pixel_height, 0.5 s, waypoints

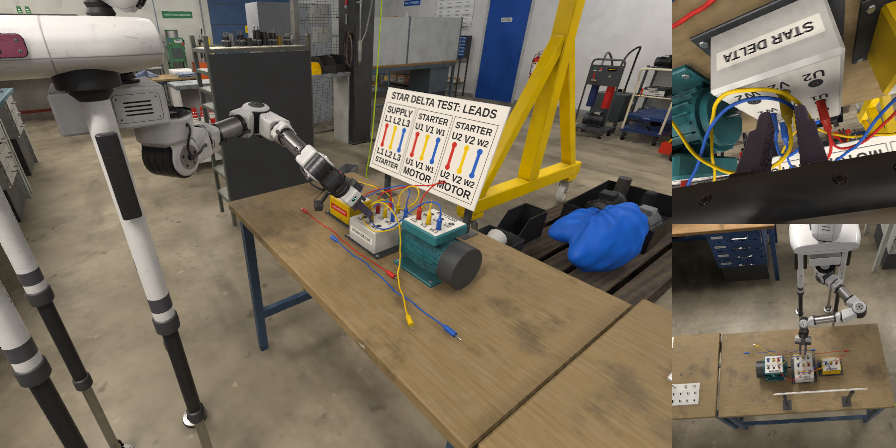R 88 488 994, 61 73 30, -43 -1 90, 21. Base. Camera 610, 0 47 88, 100 1 0

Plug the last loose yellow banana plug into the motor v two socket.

R353193194494497503500
